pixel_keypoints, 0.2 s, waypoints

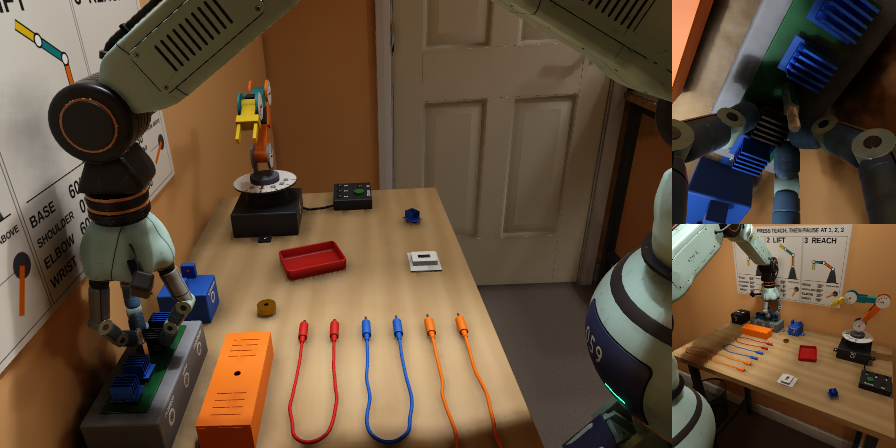R -223 125 590, -2 90 43, -100 -3 1, 18, tips 0 -27 148, 7 9 143, -10 8 144. Base. Camera 433, -6 -90 -43

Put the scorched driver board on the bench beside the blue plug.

R288524500330662500282660501t500491499i515507501m487507501 B500500500
